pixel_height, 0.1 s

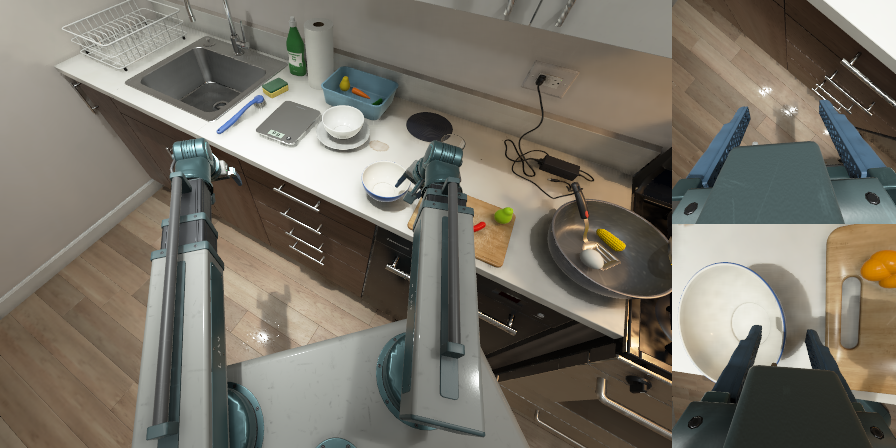R 209 668 561, -9 92 39, 76 31 -57, 50. L -336 664 579, -10 90 42, 97 0 24, 80. Camera 730, 0 83 55, 100 0 0

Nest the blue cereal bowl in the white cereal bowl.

R405190062500500500460 L223184066500500500500
